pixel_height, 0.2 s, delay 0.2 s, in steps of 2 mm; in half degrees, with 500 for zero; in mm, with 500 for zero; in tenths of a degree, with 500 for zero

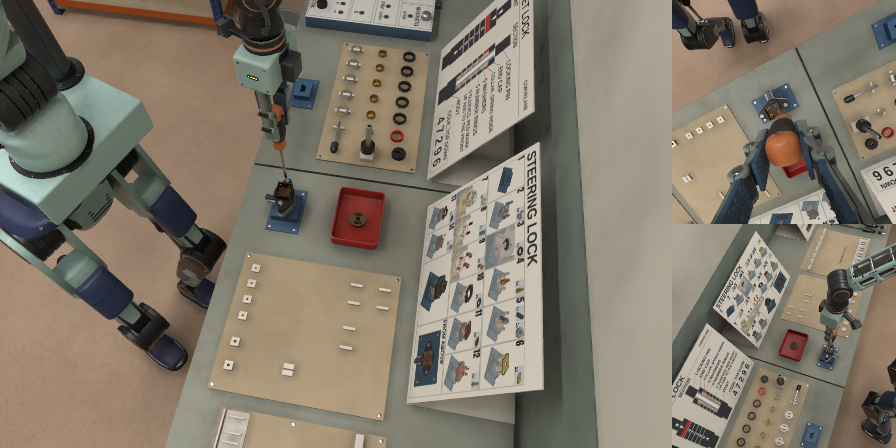R -104 705 598, 0 100 0, 37 0 93, 31. Base. Camera 1768, 0 87 49, 100 0 0

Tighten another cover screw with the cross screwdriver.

R272127536500408500491 B500500500
